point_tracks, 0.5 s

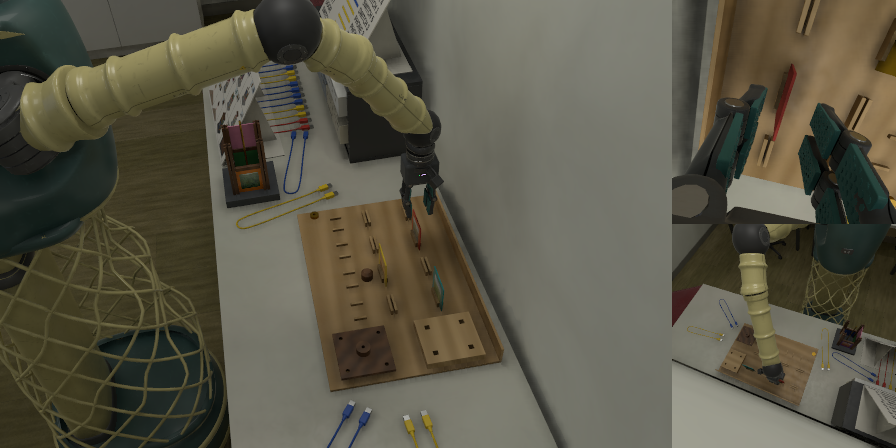R 201 -48 1636, 5 72 69, -98 15 -9, 40. Base. Camera 2068, -5 -72 -70
0: (418.6, 165.4, 1.553)
1: (428.7, 201.6, 1.639)
2: (404.9, 205.2, 1.634)
base: (0.000, 0.000, 0.000)

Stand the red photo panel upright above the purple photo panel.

0: (418.6, 179.4, 1.584)
1: (428.4, 214.2, 1.670)
2: (405.0, 217.7, 1.665)
